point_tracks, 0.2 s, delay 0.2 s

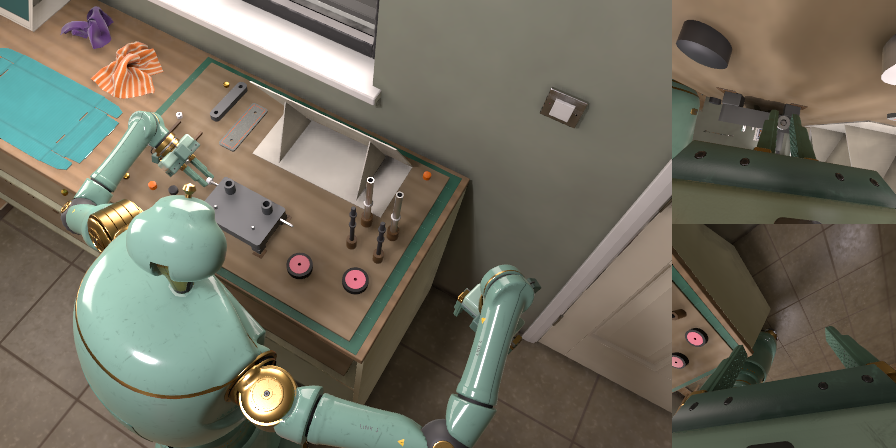R 298 218 1241, 0 48 88, 69 63 -35, 110. L -357 -123 1665, 70 65 29, 52 -75 41, 17. Base. Camera 2248, 0 -48 -88
0: (494.1, 308.4, 1.136)
1: (456.4, 307.9, 1.264)
2: (505.6, 352.0, 1.218)
10: (171.2, 148.2, 1.630)
11: (209.3, 173.4, 1.673)
12: (201.2, 183.1, 1.658)
base: (0.000, 0.000, 0.000)

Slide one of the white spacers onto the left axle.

0: (494.3, 308.4, 1.136)
1: (456.5, 307.9, 1.264)
2: (505.7, 351.9, 1.219)
10: (178.5, 152.0, 1.623)
11: (214.8, 179.4, 1.663)
12: (210.3, 184.7, 1.655)
